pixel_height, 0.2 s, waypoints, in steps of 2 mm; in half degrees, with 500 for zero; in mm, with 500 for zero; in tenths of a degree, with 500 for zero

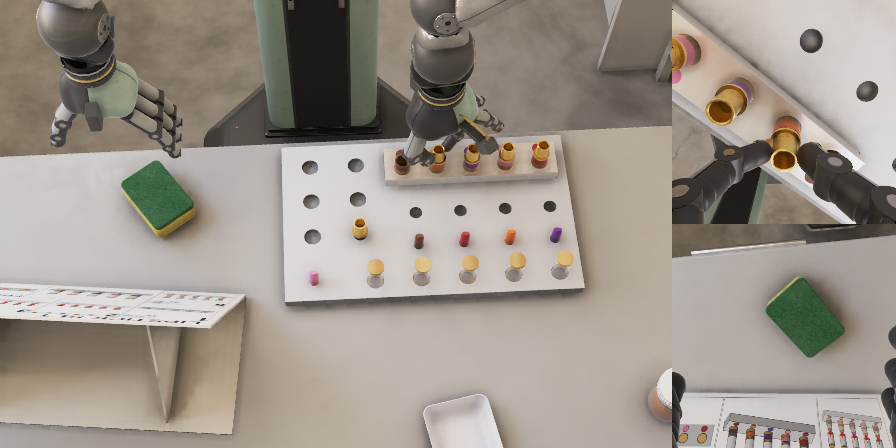R -302 1179 739, 0 100 0, 100 0 3, 126, tips 0 -75 145, 23 74 147, 0 74 147, -23 74 147. L 115 1279 773, 4 100 3, -79 5 -61, 15, tips 0 18 145, 23 -87 141, 0 -15 146, -23 -92 138. Base. Camera 2255, -2 89 46, 100 2 0

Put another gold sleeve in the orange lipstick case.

R115134538500500500500 L437144494500501500503t500503500i500500500m500498500r500498499 B500500500
